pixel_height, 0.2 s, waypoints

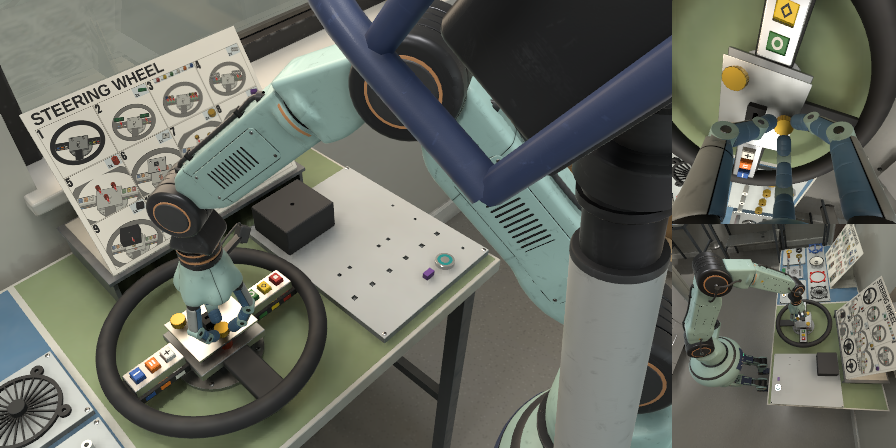R -210 732 580, 0 100 0, 53 0 -85, 20, tips 0 -18 146, 16 9 146, -15 9 146. Base. Camera 823, -3 68 74, 100 5 0

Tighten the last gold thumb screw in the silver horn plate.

R220323091500544500485t500505498i493497497m506496497 B500500500
